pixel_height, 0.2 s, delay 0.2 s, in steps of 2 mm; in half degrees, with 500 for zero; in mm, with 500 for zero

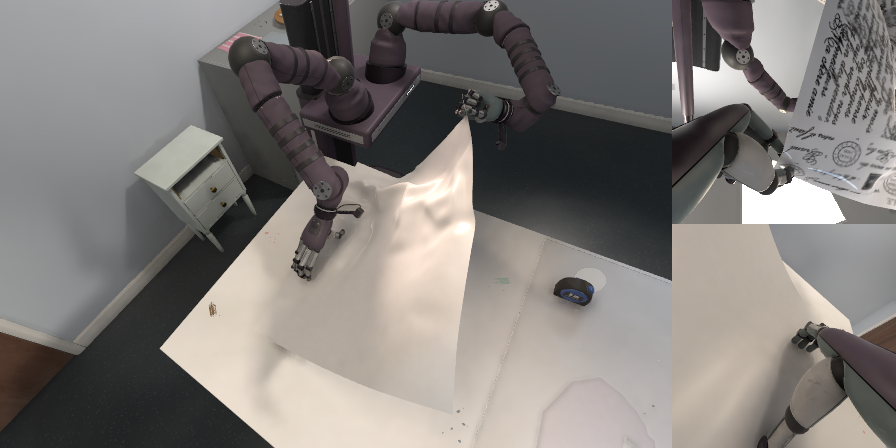R -147 860 487, -1 100 -1, -57 -2 -82, 114, tips 16 -48 120, 21 134 123, 4 133 123, -12 134 119, -31 134 100. L 252 551 695, -48 -55 -68, 83 -3 -56, 0, tips 9 -34 140, 16 -44 142, 7 -38 65, -9 -36 58, -23 -35 52. Camera 1754, -11 81 57, 99 13 0

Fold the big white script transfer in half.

R325255446500501500500t502500501i500500500m500500501r499500500l500501500 L464112601500500500500t506490498i501510495m500500500r500500500l500500501
